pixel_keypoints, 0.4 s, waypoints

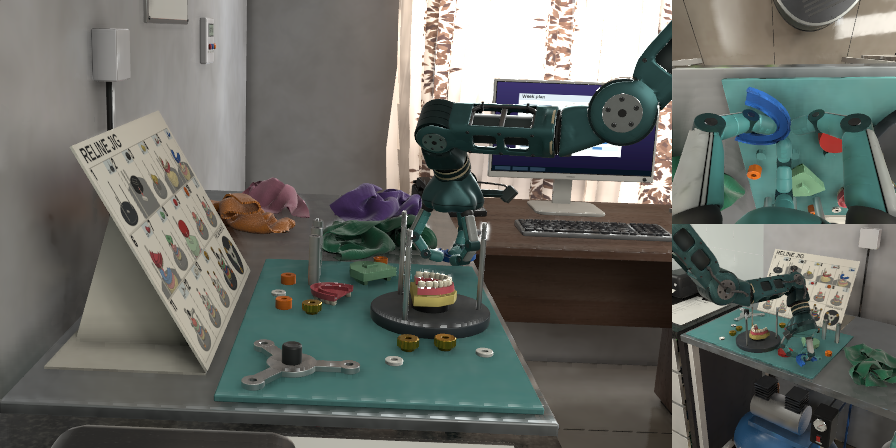R 185 65 1370, -3 97 23, -53 18 -83, 18, tips 0 -18 136, 15 9 136, -14 8 135. Base. Camera 400, 3 -97 -23

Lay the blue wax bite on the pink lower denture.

R615450500613554495608558504t500503499i496497498m502499499 B503500495
